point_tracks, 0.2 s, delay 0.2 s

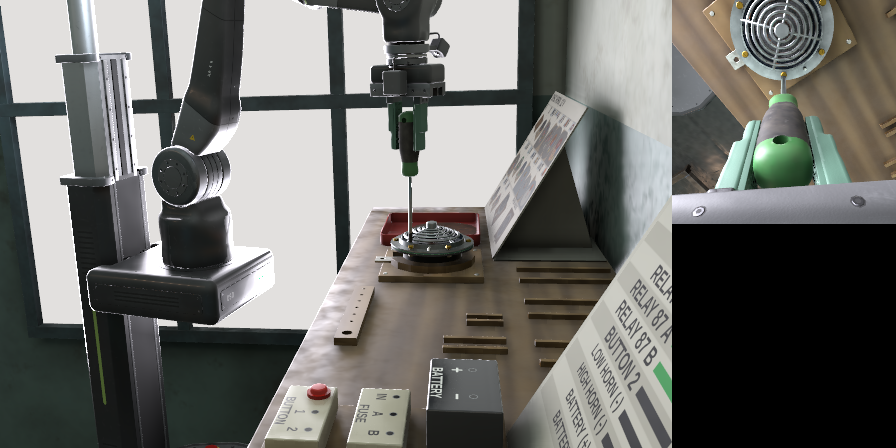R 114 -130 1190, 4 97 23, 78 12 -61, 31. Base. Camera 378, -4 -97 -23
0: (405.8, 64.1, 1.162)
1: (393.6, 140.4, 1.205)
2: (420.9, 142.0, 1.174)
base: (0.000, 0.000, 0.000)

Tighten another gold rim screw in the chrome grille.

0: (408.6, 63.7, 1.161)
1: (397.3, 141.8, 1.185)
2: (422.2, 140.1, 1.193)
